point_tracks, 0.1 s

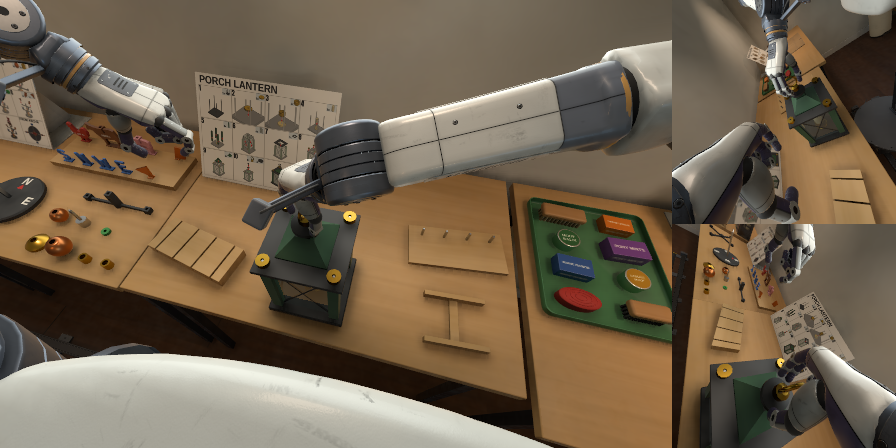R -54 -11 495, 0 57 82, -56 -68 47, 46, tips 15 16 124, 24 77 125, 7 77 125, -10 40 66, -22 39 59. L -293 -119 505, 0 57 82, -100 1 -1, 37, tips 15 -11 113, 15 -82 113, 6 -43 74, -10 -40 66, -22 -39 60. Base. Head 14 55. Camera 1450, 0 -57 -82
0: (295.5, 164.0, 0.396)
1: (313.4, 229.8, 0.479)
2: (293.5, 203.6, 0.510)
3: (0.015, 0.016, 0.124)
4: (0.024, 0.077, 0.125)
5: (0.007, 0.077, 0.125)
6: (-0.010, 0.040, 0.066)
7: (-0.022, 0.039, 0.059)
10: (123.7, 87.7, 0.407)
11: (148.2, 154.1, 0.505)
12: (181.2, 154.0, 0.505)
13: (0.015, -0.011, 0.113)
14: (0.015, -0.082, 0.113)
15: (0.006, -0.043, 0.074)
16: (-0.010, -0.040, 0.066)
17: (-0.022, -0.039, 0.060)
base: (0.000, 0.000, 0.000)
head: (0.240, 0.961)

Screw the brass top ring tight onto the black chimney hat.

0: (294.6, 155.4, 0.384)
1: (314.8, 226.6, 0.465)
2: (291.4, 196.0, 0.500)
3: (0.015, 0.011, 0.124)
4: (0.024, 0.082, 0.125)
5: (0.007, 0.082, 0.125)
7: (-0.021, 0.039, 0.060)
10: (123.7, 87.7, 0.407)
11: (148.2, 154.1, 0.505)
12: (181.2, 153.9, 0.505)
13: (0.016, -0.011, 0.112)
15: (0.006, -0.043, 0.073)
17: (-0.021, -0.039, 0.059)
